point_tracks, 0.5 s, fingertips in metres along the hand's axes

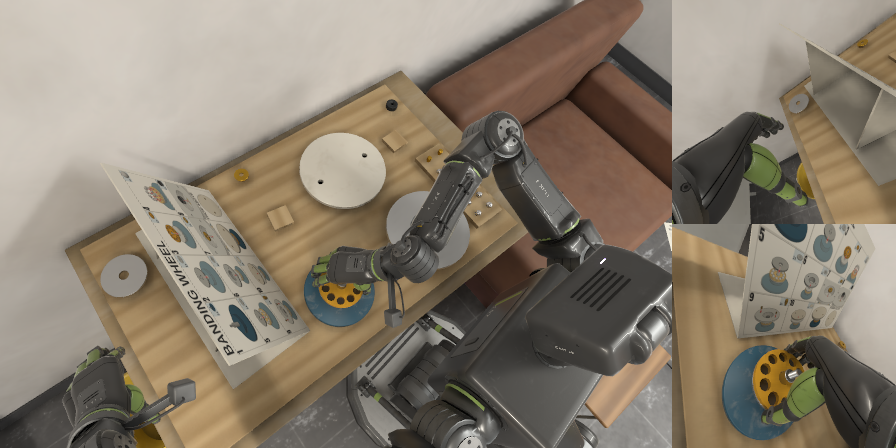R 13 132 857, -8 41 91, -98 -20 0, 93, tips 16 -5 124, 22 103 125, 4 101 125, -13 96 122, -27 95 107. L -310 247 615, -7 40 92, 64 72 -26, 96, tips 15 12 123, 21 -106 124, 4 -106 125, -13 -107 122, -28 -104 102. Base. Camera 904, 8 -40 -91
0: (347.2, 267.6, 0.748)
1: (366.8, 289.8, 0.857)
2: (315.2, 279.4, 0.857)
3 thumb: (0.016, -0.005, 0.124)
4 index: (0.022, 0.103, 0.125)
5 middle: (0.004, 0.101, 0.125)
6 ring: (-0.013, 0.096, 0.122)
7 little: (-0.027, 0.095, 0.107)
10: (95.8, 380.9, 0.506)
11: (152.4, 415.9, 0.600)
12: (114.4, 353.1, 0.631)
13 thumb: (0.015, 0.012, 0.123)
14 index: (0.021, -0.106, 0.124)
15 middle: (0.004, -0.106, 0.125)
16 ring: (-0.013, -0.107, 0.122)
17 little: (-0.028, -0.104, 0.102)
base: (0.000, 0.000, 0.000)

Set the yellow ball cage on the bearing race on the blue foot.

0: (346.9, 268.7, 0.756)
1: (362.9, 290.0, 0.866)
2: (318.6, 281.1, 0.865)
3 thumb: (0.016, 0.016, 0.125)
4 index: (0.021, 0.090, 0.128)
5 middle: (0.005, 0.097, 0.126)
6 ring: (-0.013, 0.093, 0.122)
7 little: (-0.028, 0.097, 0.107)
10: (96.0, 381.0, 0.505)
11: (152.6, 415.9, 0.600)
12: (114.5, 353.2, 0.631)
